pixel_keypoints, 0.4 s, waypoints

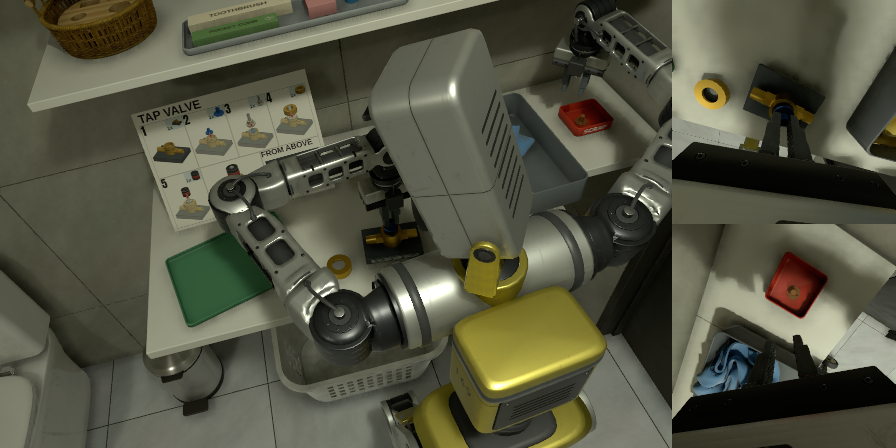R 562 -322 1199, 18 50 85, 82 40 -42, 26. L 118 -11 1094, 13 64 76, 94 -32 10, 11. Base. Camera 931, -14 -64 -76

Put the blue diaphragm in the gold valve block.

R746236500725292500744300500 L549436503558491503547496503 B499500500
